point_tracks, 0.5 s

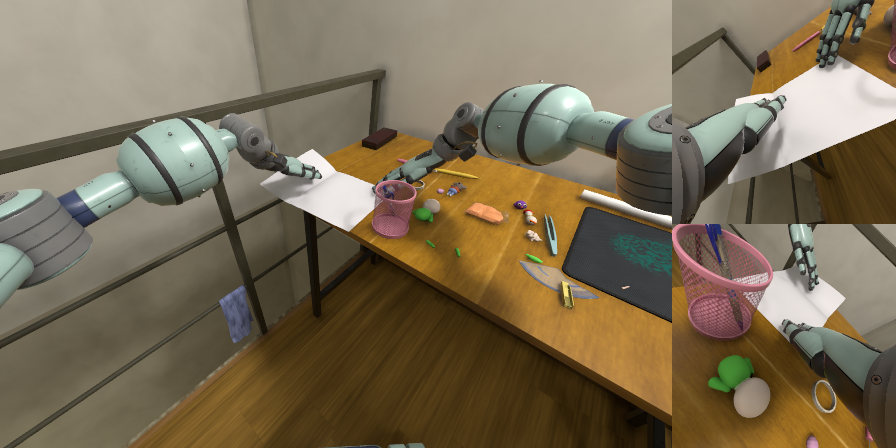R 199 -60 685, 11 80 59, -91 -15 38, 29, tips 55 104 74, 27 143 97, 5 153 102, -17 145 98. L -107 -67 676, 0 78 63, -49 55 -68, 24, tips 55 -104 74, 27 -143 97, 5 -144 112, -18 -147 95. Camera 1124, 0 -78 -63
0: (415.9, 155.0, 0.614)
1: (422.8, 200.7, 0.676)
2: (403.1, 198.4, 0.694)
3: (0.055, 0.104, 0.074)
4: (0.027, 0.143, 0.097)
5: (0.005, 0.153, 0.102)
6: (-0.017, 0.145, 0.098)
10: (287.1, 151.6, 0.600)
11: (287.3, 200.8, 0.661)
12: (297.8, 192.3, 0.691)
13: (0.055, -0.104, 0.074)
14: (0.027, -0.143, 0.097)
15: (0.005, -0.144, 0.112)
16: (-0.018, -0.147, 0.095)

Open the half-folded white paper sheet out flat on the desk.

0: (415.2, 156.5, 0.617)
1: (422.7, 201.7, 0.678)
2: (403.9, 199.9, 0.696)
3: (0.056, 0.104, 0.074)
5: (0.005, 0.148, 0.108)
6: (-0.017, 0.144, 0.098)
10: (283.8, 164.7, 0.593)
11: (283.2, 214.0, 0.650)
12: (295.1, 204.2, 0.684)
13: (0.056, -0.104, 0.074)
15: (0.005, -0.153, 0.102)
16: (-0.018, -0.148, 0.095)
